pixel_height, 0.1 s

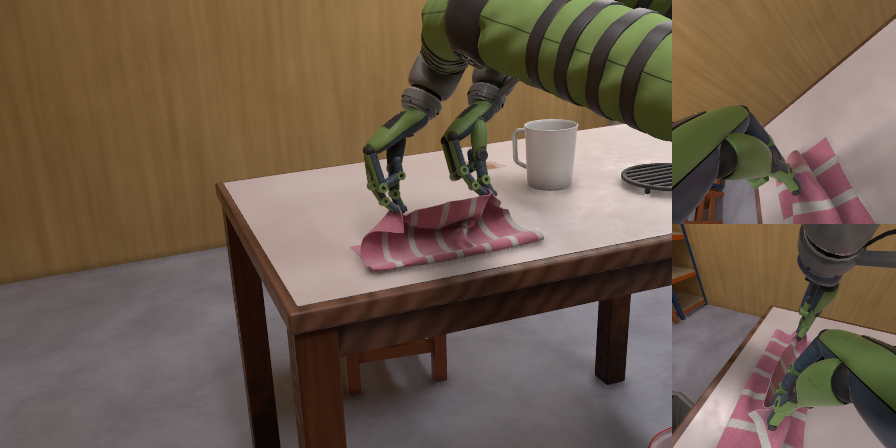R 219 370 1168, 15 91 -37, -95 4 -30, 0, tips 15 25 147, 19 40 144, 6 39 71. L 75 370 1120, 8 98 -16, 95 -3 31, 0, tips 19 -35 146, 15 -48 143, 7 -37 66. Camera 452, -2 33 94, 100 7 0

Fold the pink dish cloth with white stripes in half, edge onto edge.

R490178110500500500500t501513500i499486492m501500499 L403192110500501500500t497486498i503514494m500500500
